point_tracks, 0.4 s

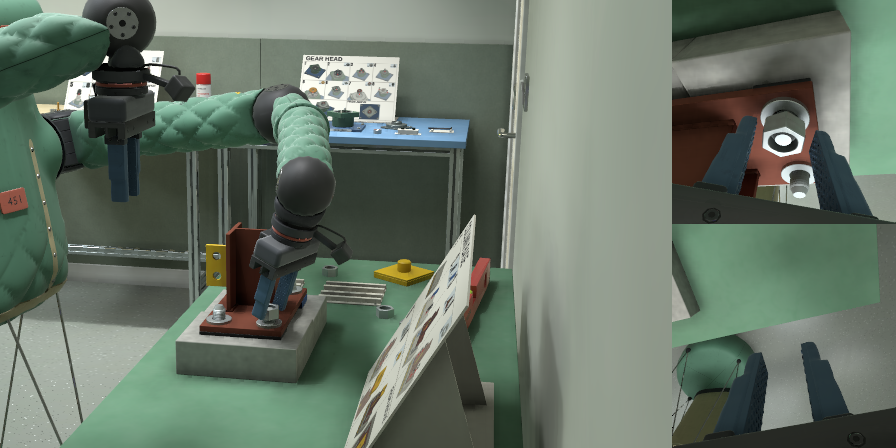R -266 -44 1249, -2 97 25, -15 24 -96, 28. L -102 127 1531, -28 88 39, -54 19 -82, 43. Camera 602, 2 -97 -24
0: (121.0, 93.2, 1.220)
1: (131.2, 184.3, 1.272)
2: (117.6, 192.1, 1.226)
10: (289.3, 237.3, 1.484)
11: (257.1, 310.1, 1.505)
12: (281.0, 299.5, 1.557)

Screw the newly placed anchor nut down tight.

0: (120.8, 93.3, 1.219)
1: (131.0, 184.4, 1.272)
2: (117.4, 192.2, 1.226)
10: (290.5, 236.4, 1.488)
11: (258.7, 310.0, 1.504)
12: (279.1, 298.7, 1.559)
